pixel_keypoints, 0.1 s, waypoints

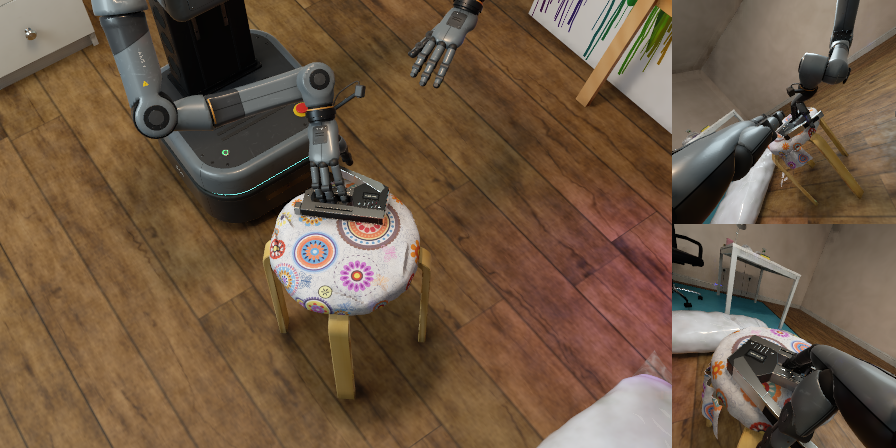R 16 -99 1857, 33 67 66, -21 74 -64, 96, tips 17 -10 123, 29 105 124, 6 105 125, -18 105 121. L 224 -347 1896, -13 75 65, 48 -52 70, 28, tips 58 -103 74, 33 -143 96, 6 -153 101, -22 -142 101. Camera 1980, -5 -54 -84

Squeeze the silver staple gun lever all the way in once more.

R487373499511407498501460501t500504501i500497501m500496500r500497500 L610194500602261499594272501t500500500i500500500m500499499r500497495
